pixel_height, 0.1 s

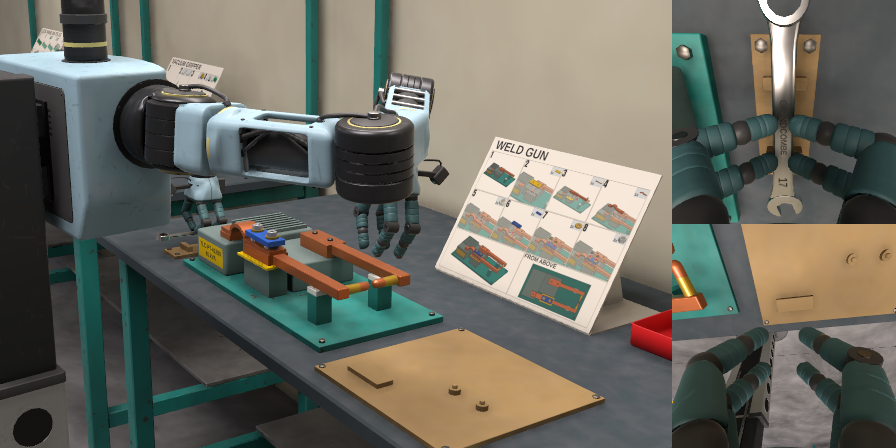R 72 414 1344, -16 98 -8, 46 0 -89, 25, tips 19 -21 131, 19 21 132, -19 20 131, -19 -20 131. L -286 588 1968, -3 100 -3, -54 1 84, 7, tips 19 11 109, 19 -12 109, -19 -13 110, -19 11 109. Base. Camera 611, 0 27 96, 100 -1 0

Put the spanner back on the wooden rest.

R381243197t500500500i500500500m500500500r500500500 L202235021500501500493t500494495i500512490m500509494r500491494 B500500500
